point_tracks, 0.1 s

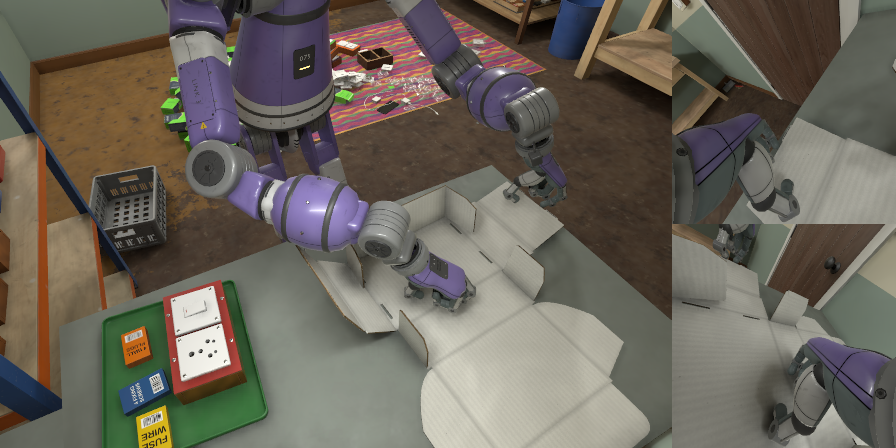R 185 142 782, 3 68 73, 98 11 -14, 29, tips 16 16 107, 16 78 107, 6 44 75, -10 40 66. L 400 -40 893, -23 66 72, -97 -15 -18, 32, tips 16 -17 107, 15 -83 109, 6 -44 74, -10 -41 66. Base. Camera 677, -3 -67 -74
0: (445.5, 259.9, 0.694)
1: (421.5, 298.1, 0.786)
2: (448.6, 301.6, 0.779)
3: (0.016, 0.016, 0.107)
4: (0.016, 0.078, 0.107)
5: (0.006, 0.044, 0.075)
6: (-0.010, 0.040, 0.066)
10: (559.3, 160.4, 0.807)
11: (513.5, 201.9, 0.888)
12: (535.5, 205.8, 0.897)
13: (0.016, -0.017, 0.107)
14: (0.015, -0.083, 0.109)
15: (0.006, -0.044, 0.074)
16: (-0.010, -0.041, 0.066)
base: (0.000, 0.000, 0.000)

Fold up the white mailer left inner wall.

0: (443.6, 265.6, 0.705)
1: (418.8, 302.0, 0.797)
2: (447.4, 305.8, 0.790)
3: (0.015, 0.015, 0.107)
4: (0.015, 0.083, 0.109)
10: (563.7, 159.4, 0.791)
11: (515.1, 199.4, 0.873)
12: (530.0, 204.1, 0.880)
13: (0.016, -0.016, 0.107)
14: (0.017, -0.071, 0.106)
15: (0.006, -0.044, 0.075)
